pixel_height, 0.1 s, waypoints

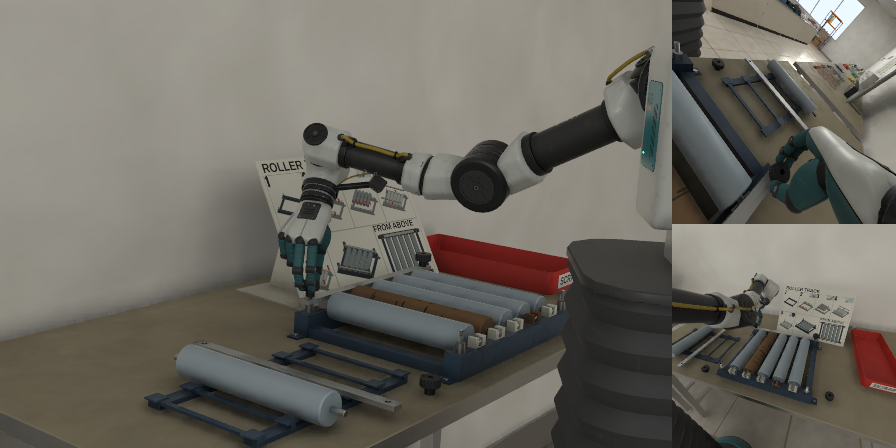R -22 439 1700, 0 100 0, -32 0 -95, 23, tips 16 28 124, 24 65 125, 7 66 124, -10 43 56, -22 42 51. Base. Camera 532, 1 19 98, 100 -5 0

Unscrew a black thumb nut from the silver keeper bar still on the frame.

R309280095500501500497t501499500i500501500m500501500r501499501l500500500 B500500500
